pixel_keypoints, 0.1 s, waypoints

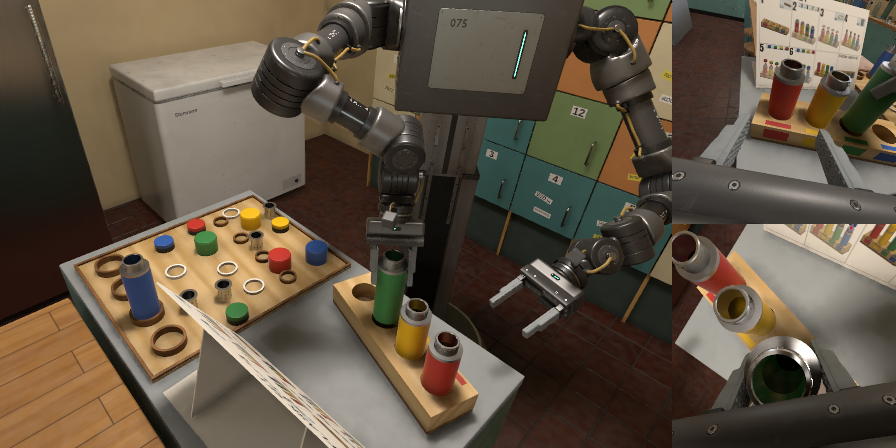R 112 110 917, -4 98 17, -100 -4 2, 60. L 331 172 857, -84 53 -15, -46 -52 72, 74. Base. Camera 1550, 3 -82 -57

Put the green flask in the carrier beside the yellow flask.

R550497507567584505533585508 L722583500 B500500500
